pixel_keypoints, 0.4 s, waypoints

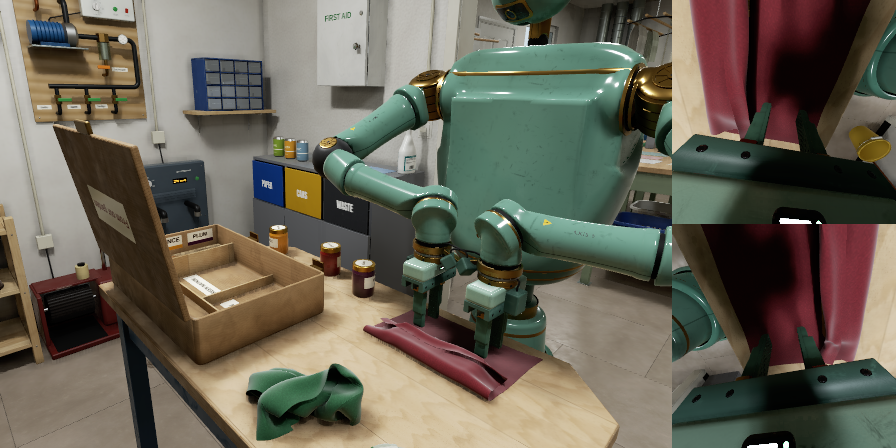R 174 176 827, -1 95 30, -71 20 -67, 37. L 262 206 736, -1 96 29, 76 -18 62, 36. Base. Camera 438, 1 -95 -30

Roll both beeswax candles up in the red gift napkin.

R592542519593620520583635517 L671582498672672490651684507 B500500500
